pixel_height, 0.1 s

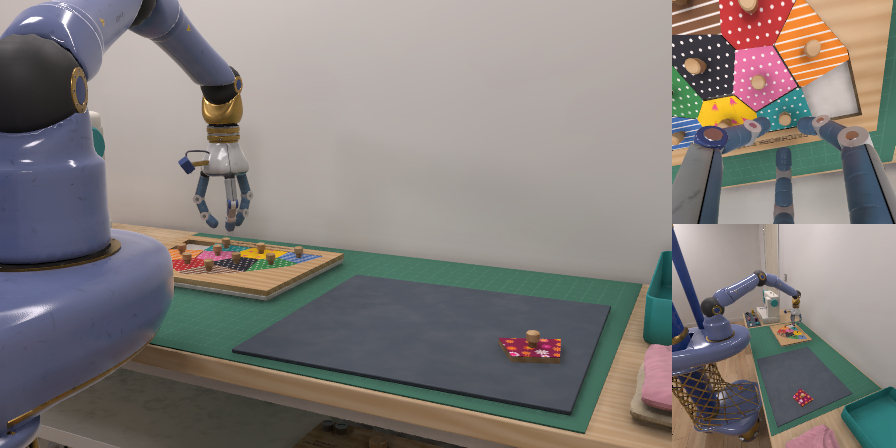R -206 276 1365, 0 100 1, -35 -1 94, 34, tips 0 -25 147, 22 12 146, -22 12 146. Base. Camera 346, 0 20 98, 100 1 0

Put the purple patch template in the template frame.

R226218074500500500501t500500500i501501500m500500500
